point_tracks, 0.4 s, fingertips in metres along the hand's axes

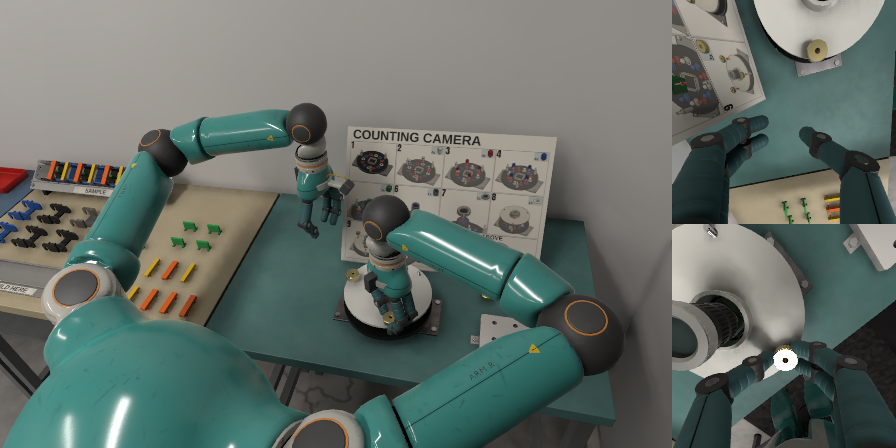R 99 167 885, 10 75 65, 56 50 -66, 18, tips 0 -19 145, 12 15 146, -12 18 147. L -30 1 1001, 9 75 65, -54 59 -60, 33, tips 0 26 145, 12 -25 147, -12 -25 147. Base. Camera 789, -9 -75 -65
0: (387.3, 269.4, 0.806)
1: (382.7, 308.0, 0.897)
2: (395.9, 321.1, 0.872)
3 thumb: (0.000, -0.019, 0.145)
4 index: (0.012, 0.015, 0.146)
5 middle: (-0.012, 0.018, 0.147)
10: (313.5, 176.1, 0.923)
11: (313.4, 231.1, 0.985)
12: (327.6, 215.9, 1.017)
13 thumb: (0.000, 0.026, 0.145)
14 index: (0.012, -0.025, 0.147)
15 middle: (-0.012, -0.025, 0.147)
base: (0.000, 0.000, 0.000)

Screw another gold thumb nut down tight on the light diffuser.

0: (386.4, 270.1, 0.805)
1: (375.6, 311.4, 0.893)
2: (400.7, 318.7, 0.875)
3 thumb: (0.000, -0.024, 0.145)
4 index: (0.012, 0.022, 0.146)
5 middle: (-0.012, 0.024, 0.147)
10: (313.3, 176.1, 0.923)
11: (313.2, 231.1, 0.985)
12: (327.5, 215.8, 1.017)
13 thumb: (0.000, 0.026, 0.146)
